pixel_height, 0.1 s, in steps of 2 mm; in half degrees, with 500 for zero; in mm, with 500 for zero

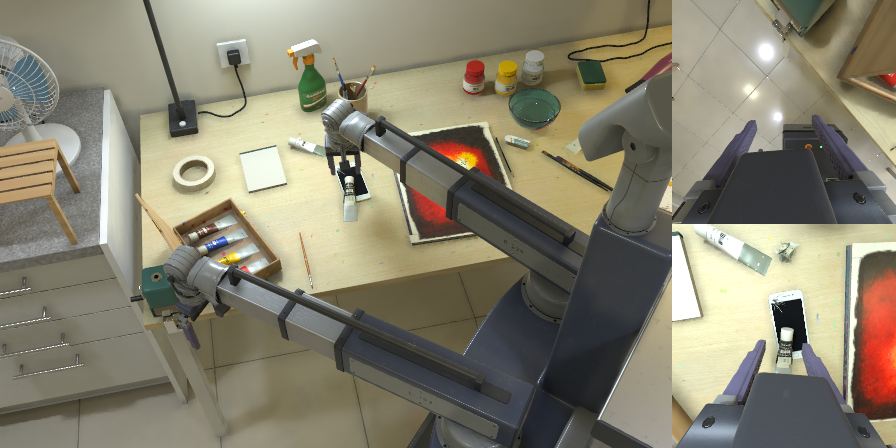R -66 1386 1292, 2 98 21, 100 -2 0, 52. L -374 1391 841, 0 100 0, 49 0 87, 80. Camera 2222, -5 78 63, 100 7 0

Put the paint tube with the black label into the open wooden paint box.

R347171417497498502500 L206327415
